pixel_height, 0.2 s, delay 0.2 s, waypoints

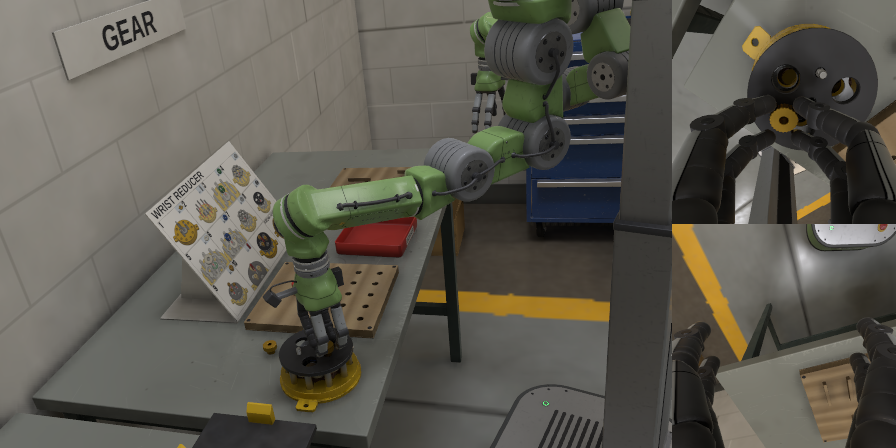R 361 616 1798, 0 100 0, -54 0 -84, 126, tips 18 -74 147, 18 74 147, -18 74 147, -18 -74 147. L -113 688 939, 0 100 0, -40 0 92, 14, tips 18 15 147, 18 -15 147, -18 -15 146, -18 15 147. Base. Camera 761, -6 44 90, 99 14 0

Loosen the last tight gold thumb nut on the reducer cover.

R490119144500500500500 L325343067500532501501t500500500i500499500m500500500r500500500 B500500500
